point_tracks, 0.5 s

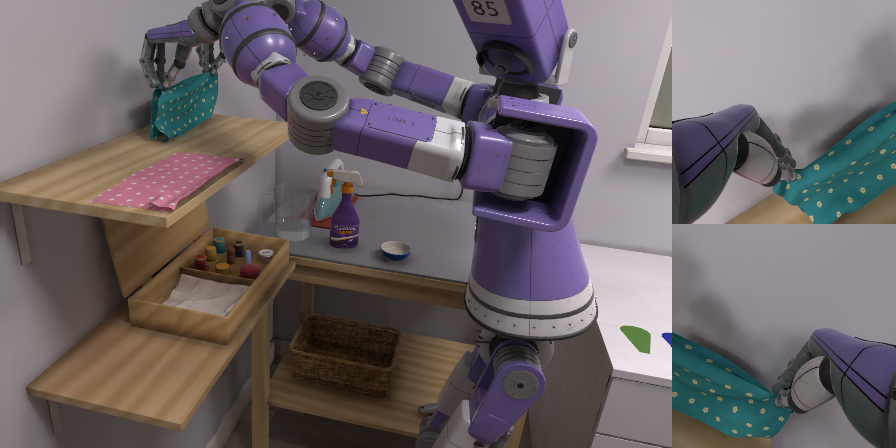R -292 -356 1260, -38 81 44, -89 -45 5, 0, tips 12 38 125, 21 49 125, 5 52 126, -12 42 119. L -342 -280 1075, -38 82 43, 89 44 -6, 0, tips 16 -38 126, 22 -51 126, 6 -48 126, -13 -47 122. Base. Camera 676, 6 -92 -40
0: (222.5, 16.1, 1.207)
1: (211.1, 69.3, 1.260)
2: (203.4, 65.5, 1.261)
3: (0.012, 0.038, 0.125)
4: (0.021, 0.049, 0.125)
5: (0.005, 0.052, 0.126)
6: (-0.012, 0.042, 0.119)
10: (175.6, 19.3, 1.023)
11: (164.5, 81.7, 1.074)
12: (155.5, 77.3, 1.075)
13: (0.016, -0.038, 0.126)
14: (0.022, -0.051, 0.126)
15: (0.006, -0.048, 0.126)
16: (-0.013, -0.047, 0.122)
base: (0.000, 0.000, 0.000)

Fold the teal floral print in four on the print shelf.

0: (248.5, 36.8, 1.210)
1: (233.9, 88.1, 1.263)
2: (226.4, 83.9, 1.264)
3: (0.020, 0.077, 0.104)
4: (0.019, 0.027, 0.114)
5: (0.005, 0.039, 0.119)
10: (207.0, 43.1, 1.026)
11: (191.9, 103.0, 1.078)
12: (183.1, 98.1, 1.079)
13: (0.020, -0.079, 0.104)
14: (0.018, -0.028, 0.115)
15: (0.005, -0.036, 0.119)
